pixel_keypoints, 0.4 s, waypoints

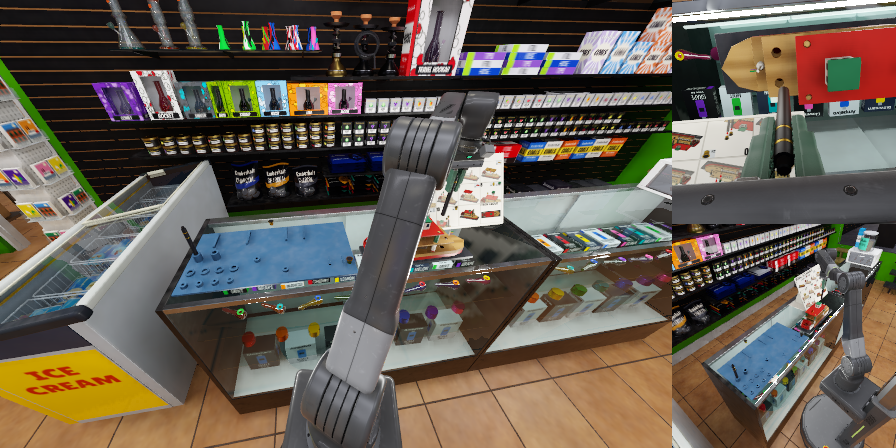R 366 -115 707, -1 81 59, -99 9 -13, 13. Head 4 36. Camera 579, 0 -81 -59

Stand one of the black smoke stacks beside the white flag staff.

R623416554614468548608468550 E501500
